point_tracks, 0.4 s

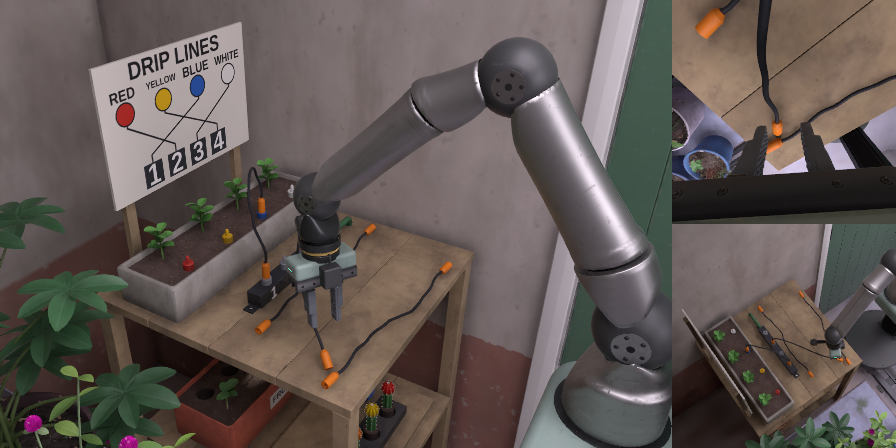R -20 159 1129, 5 91 41, 89 -22 40, 35. Base. Camera 790, 1 -86 -50
0: (319.7, 253.1, 1.080)
1: (309.2, 319.4, 1.118)
2: (337.5, 310.6, 1.140)
base: (0.000, 0.000, 0.000)

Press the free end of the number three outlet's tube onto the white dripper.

0: (317.4, 270.4, 1.069)
1: (307.3, 337.8, 1.104)
2: (336.7, 329.3, 1.124)
